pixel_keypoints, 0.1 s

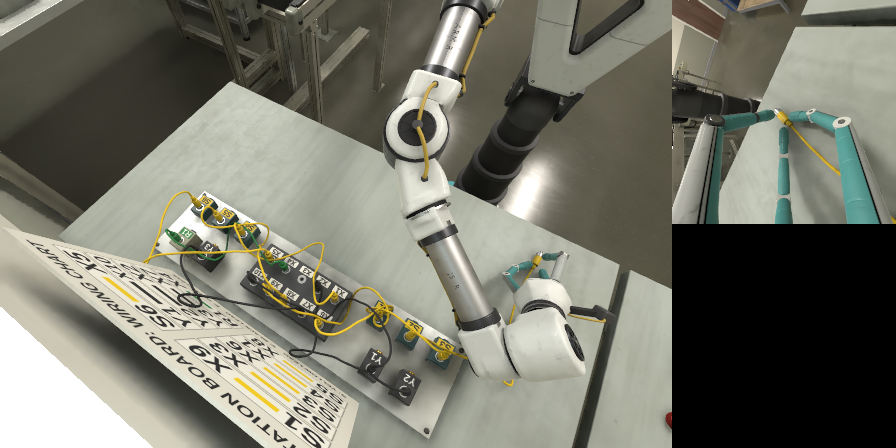R 426 89 690, 48 -28 83, -36 80 48, 23, tips 0 -22 199, 13 7 200, -14 8 199. Base. Camera 688, -2 -46 -89

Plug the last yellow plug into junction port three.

R699600515704550513690573513t500500500i500500500m500499500 B500500500
